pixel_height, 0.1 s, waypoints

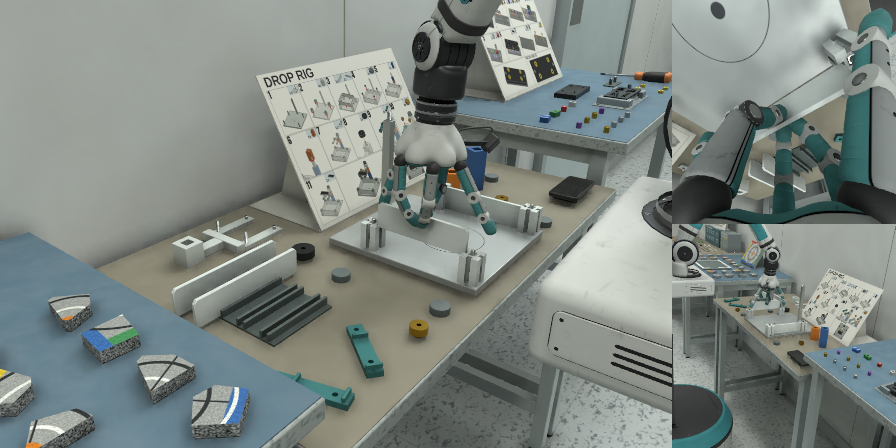R 132 376 831, -7 99 -8, -62 -11 -78, 2, tips 0 -8 146, 98 -32 141, 6 8 146, -6 8 146, -89 -29 145. Base. Camera 471, 0 42 91, 100 0 0

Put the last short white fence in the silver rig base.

R421219091500500500507t500523483i502499499m487483485r512482485l500500500 B500500500
